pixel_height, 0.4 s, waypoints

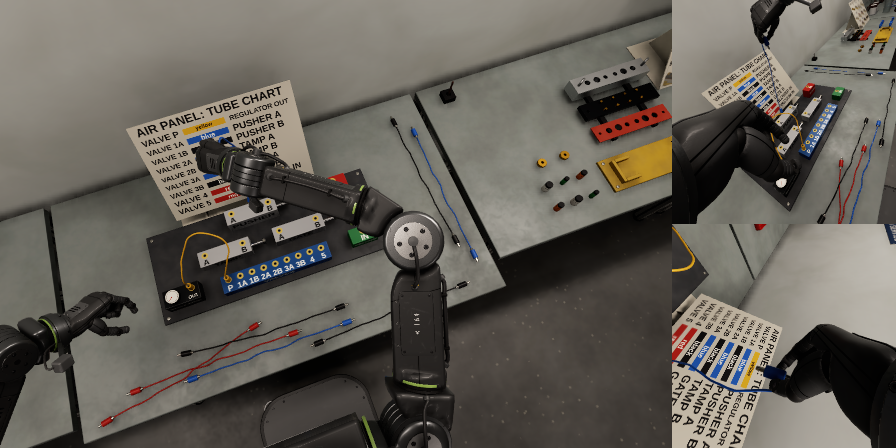R -245 798 450, 0 71 70, -100 0 0, 4, tips 12 27 104, 13 49 105, 6 38 55, -8 35 49, -18 34 44. L -406 841 116, 41 91 -11, -26 0 -97, 14, tips 12 -21 105, 13 -58 105, 5 -37 62, -8 -34 55, -18 -33 50. Base. Camera 1220, -1 94 35, 100 1 0

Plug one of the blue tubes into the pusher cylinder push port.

R228150471500500500496t500507498i501492497m500500500r500500500l500500500 L127318379t500500500i500500500r500500500l501500500 B500500500
